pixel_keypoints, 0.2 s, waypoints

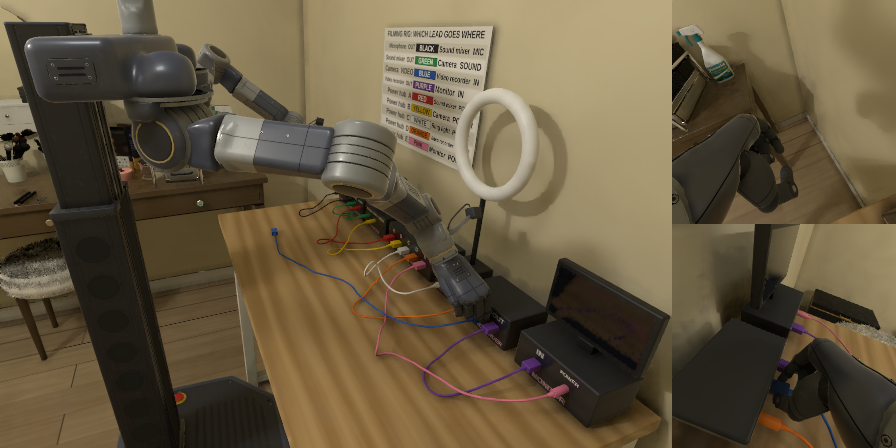R 289 184 832, 33 80 51, 34 40 -85, 5, tips 12 32 124, 16 59 125, 6 45 63, -10 43 56, -22 42 51. L -113 -207 1532, 30 80 52, 38 40 -84, 9, tips 17 -30 107, 17 -65 108, 7 -43 74, -10 -40 66, -21 -39 60. Base. Camera 567, 0 -91 -43

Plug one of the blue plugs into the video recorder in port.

R632567504639628501645636508t512531487i506470485m500500500r500499500l501500500 L458373501471419497468415503t500500499i500500500m500500500l500500500 B500500500
